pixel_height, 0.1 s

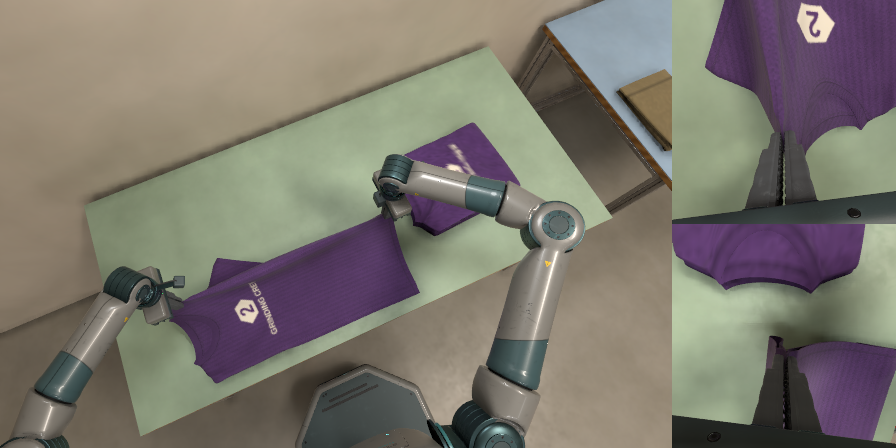R 111 1086 413, 0 100 1, 40 1 -92, 3. L -465 1086 158, 0 100 1, 40 1 -92, 4. Base. Camera 1234, -3 94 33, 100 3 0

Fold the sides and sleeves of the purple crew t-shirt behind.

R391216183499500500499 L173310184499500500498 B500500500
